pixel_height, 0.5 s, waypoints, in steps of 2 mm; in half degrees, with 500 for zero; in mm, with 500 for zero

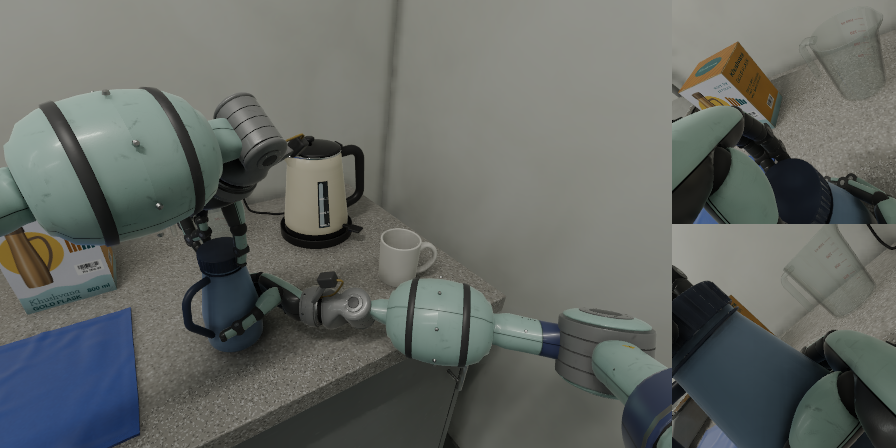R -183 417 429, -90 17 -40, -41 0 91, 86, tips 15 -8 124, 21 96 126, 4 90 126, -13 93 122. L -169 303 435, 0 100 0, 86 0 -52, 60, tips 17 -9 125, 23 -84 125, 6 -83 125, -10 -43 55. Camera 1385, 0 51 86, 100 -1 0

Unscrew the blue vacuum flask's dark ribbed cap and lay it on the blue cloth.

R221309484500500499485t501534503i500486502m500477496r500493500 L220251541500445500488t500500500i499500500m500500500r500500500
